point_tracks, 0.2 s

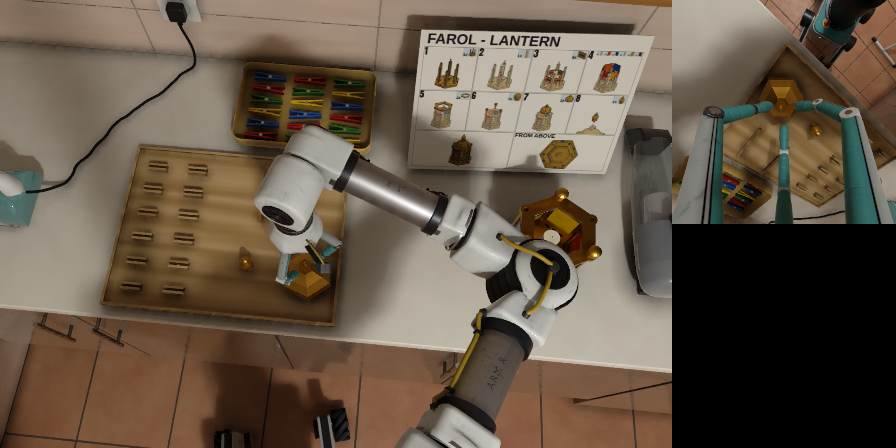R -63 66 1074, 0 37 93, -100 6 -2, 39, tips 0 -26 200, 22 13 199, -22 13 200. Base. Camera 2041, 0 -36 -93
0: (296.2, 236.2, 0.963)
1: (316.6, 258.1, 1.075)
2: (284.1, 260.3, 1.074)
3: (0.000, -0.026, 0.200)
4: (0.022, 0.013, 0.199)
5: (-0.022, 0.013, 0.200)
base: (0.000, 0.000, 0.000)

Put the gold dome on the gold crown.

0: (297.8, 237.0, 0.973)
1: (317.9, 258.6, 1.085)
2: (285.6, 260.8, 1.084)
3: (0.000, -0.025, 0.200)
